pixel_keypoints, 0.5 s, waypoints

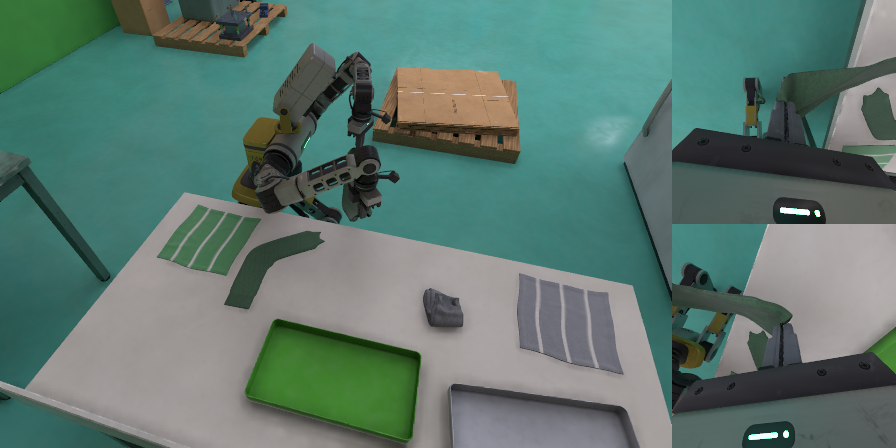R 79 -32 1154, -2 64 77, 45 69 -57, 2. L 84 -272 1373, -2 71 70, -49 61 -63, 2. Base. Camera 1822, 0 -68 -74

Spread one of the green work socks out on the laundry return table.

R528440500524481498526485502 L524342499522387502524385497 B480500493
